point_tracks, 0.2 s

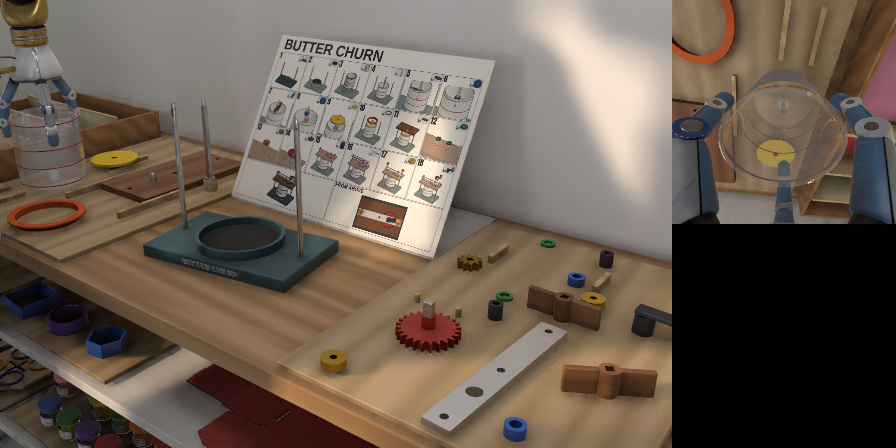R -525 -173 1343, 1 92 39, -51 -33 80, 120, tips 0 -70 149, 58 33 149, -58 33 149. Base. Camera 475, -1 -92 -39
0: (32.7, 60.3, 1.296)
1: (51.9, 136.5, 1.287)
2: (36.8, 118.5, 1.398)
3: (0.000, -0.070, 0.149)
4: (0.058, 0.033, 0.149)
5: (-0.058, 0.033, 0.149)
base: (0.000, 0.000, 0.000)

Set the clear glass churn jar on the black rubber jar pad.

0: (32.5, 60.5, 1.295)
1: (52.7, 137.8, 1.281)
2: (35.9, 117.8, 1.404)
3: (0.000, -0.077, 0.147)
4: (0.066, 0.038, 0.147)
5: (-0.066, 0.038, 0.147)
